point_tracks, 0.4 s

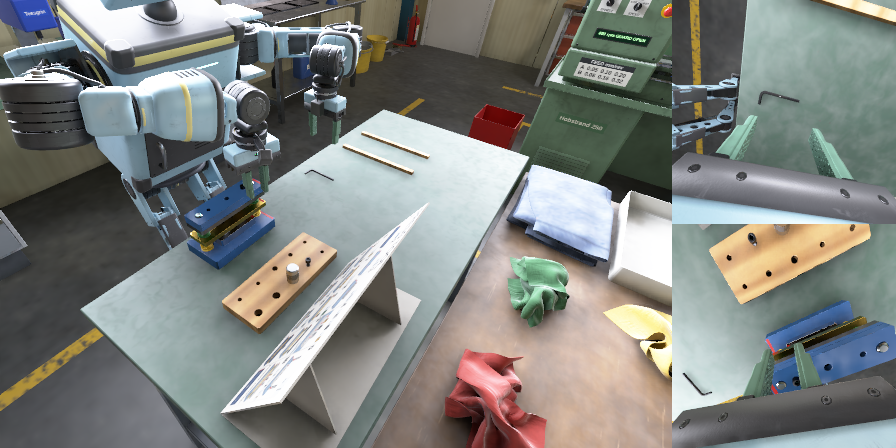R -184 -81 834, -4 75 66, -74 43 -53, 28. L -35 -262 1052, -4 74 67, 81 41 -41, 70. Base. Camera 660, 4 -74 -67
0: (250.5, 142.3, 0.754)
1: (265.1, 184.6, 0.846)
2: (247.5, 192.3, 0.821)
10: (324.2, 94.1, 0.972)
11: (335.6, 139.0, 1.034)
12: (311.2, 129.5, 1.071)
base: (0.000, 0.000, 0.000)

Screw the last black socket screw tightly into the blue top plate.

0: (260.4, 152.3, 0.744)
1: (269.4, 191.8, 0.842)
2: (262.2, 204.2, 0.806)
10: (324.3, 94.1, 0.972)
11: (335.7, 139.0, 1.034)
12: (311.2, 129.5, 1.071)
